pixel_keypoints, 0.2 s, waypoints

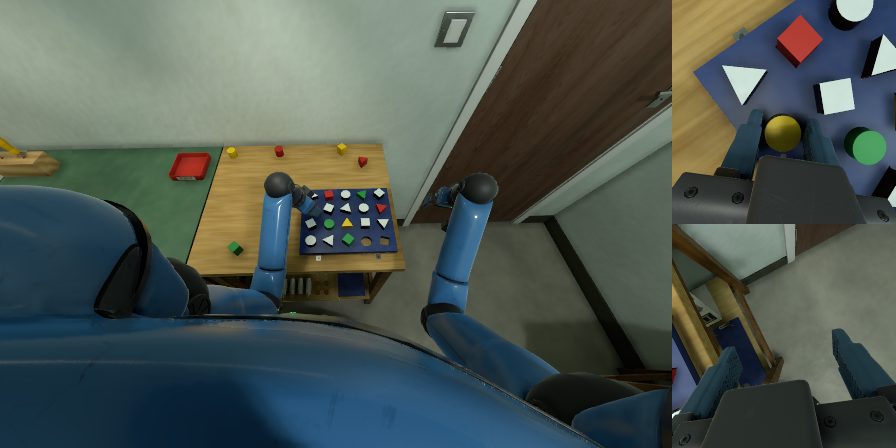R 349 -60 733, 11 8 99, 97 22 -13, 94. L -85 -56 796, 28 19 94, 73 60 -34, 43. Base. Camera 1486, 0 -50 -87

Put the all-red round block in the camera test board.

R620460500 L460460500482484498468467502 B500500500
